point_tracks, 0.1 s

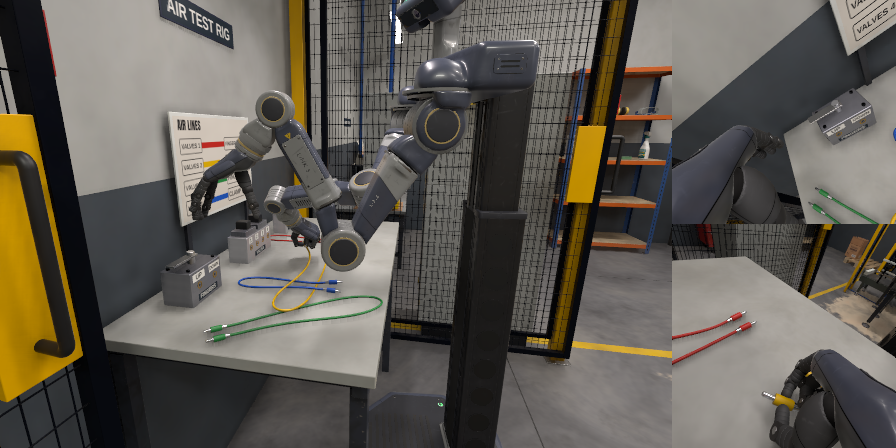R -107 83 1233, -17 80 58, 96 -1 29, 0, tips 18 35 106, 19 57 107, 6 44 64, -10 41 57, -22 41 52. L -224 -23 745, 0 97 26, 100 2 -9, 96, tips 15 12 123, 21 -106 124, 4 -106 125, -13 -107 122, -28 -104 102. Base. Camera 430, 0 -97 -26
0: (308.4, 218.9, 1.164)
1: (301.3, 246.8, 1.230)
2: (307.1, 246.6, 1.236)
3: (0.018, 0.035, 0.106)
4: (0.019, 0.057, 0.107)
5: (0.006, 0.044, 0.064)
6: (-0.010, 0.041, 0.057)
7: (-0.022, 0.041, 0.052)
10: (223.7, 154.3, 0.714)
11: (255.4, 212.7, 0.740)
12: (202.0, 211.8, 0.750)
13: (0.015, 0.012, 0.123)
14: (0.021, -0.106, 0.124)
15: (0.004, -0.106, 0.125)
16: (-0.013, -0.107, 0.122)
17: (-0.028, -0.104, 0.102)
base: (0.000, 0.000, 0.000)

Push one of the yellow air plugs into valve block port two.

0: (306.4, 217.3, 1.167)
1: (296.0, 245.5, 1.225)
2: (301.3, 245.2, 1.235)
3: (0.019, 0.045, 0.100)
4: (0.021, 0.047, 0.102)
5: (0.006, 0.044, 0.063)
6: (-0.010, 0.042, 0.057)
7: (-0.021, 0.041, 0.052)
10: (223.8, 154.4, 0.715)
11: (255.4, 212.8, 0.740)
12: (202.0, 211.7, 0.750)
